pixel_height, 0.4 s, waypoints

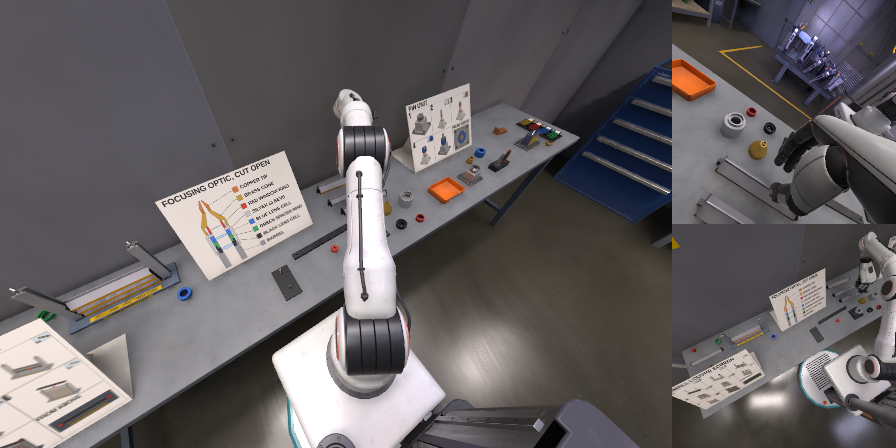R 127 661 718, 0 100 0, 52 0 -85, 27, tips 21 42 177, 33 91 178, 9 91 178, -14 57 93, -30 55 84. Base. Head -34 52. Camera 778, 0 79 62, 100 0 0

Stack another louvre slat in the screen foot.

R366186101500500500489t501507500i500495500m500494500r500500500l501500499 B500500500
